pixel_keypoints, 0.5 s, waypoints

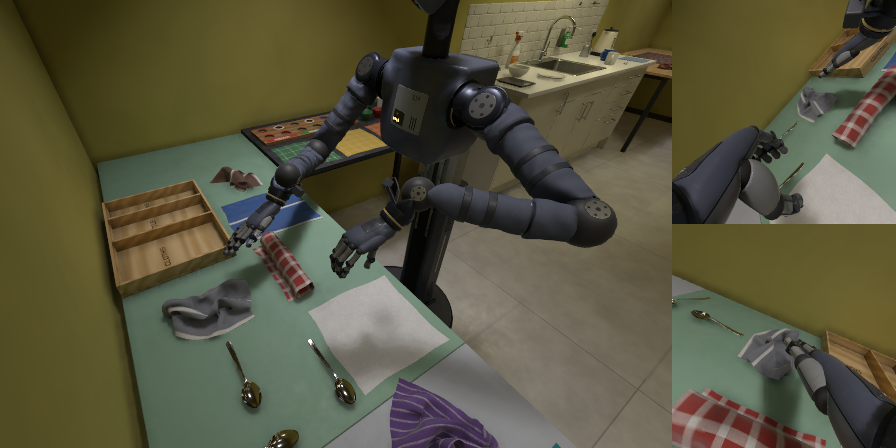R -203 73 944, 8 94 33, -84 24 -48, 31, tips 57 103 74, 27 145 95, 5 154 102, -18 145 97, -40 123 85. L 39 96 767, -16 83 53, 94 -4 34, 60, tips 15 -10 124, 21 -84 126, 4 -84 125, -12 -84 121, -27 -87 109. Base. Camera 732, 2 -79 -61

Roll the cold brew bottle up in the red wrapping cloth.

R423474508440529502427536508t500500500i500500501m500499500r500500500l500500500 L526496500532558501499562498t500500500i500500500m500500500r500500500l500500500 B500500500
